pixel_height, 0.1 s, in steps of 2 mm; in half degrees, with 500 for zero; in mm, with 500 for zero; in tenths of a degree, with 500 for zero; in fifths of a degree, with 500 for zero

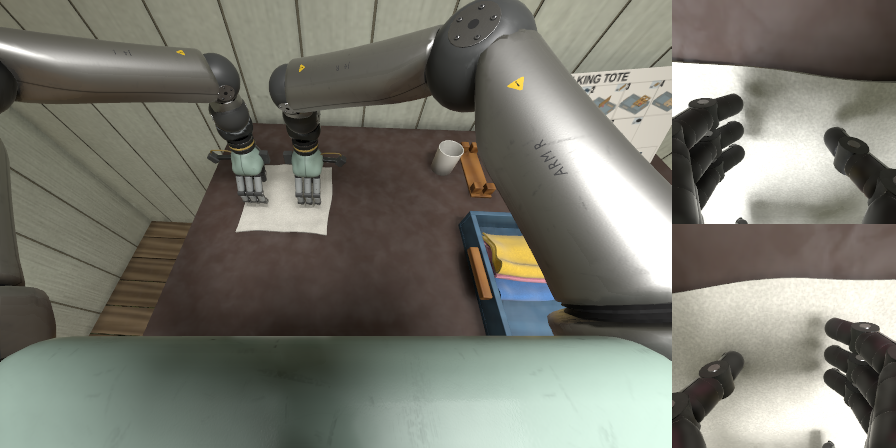R -70 530 445, 0 100 -2, -4 -2 -100, 64, tips 0 -41 145, 23 40 147, 0 40 147, -23 40 147. L -219 531 450, 0 100 -2, 5 2 100, 64, tips 0 41 145, 23 -40 147, 0 -40 147, -23 -40 147. Base. Head 0 58. Camera 1368, 0 85 52, 100 0 0

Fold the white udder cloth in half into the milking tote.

R311191414500500500501t500500500i500500500m500500500r500500500 L260189414500500500501t500500500i500500500m500500500r500500500 B500500500
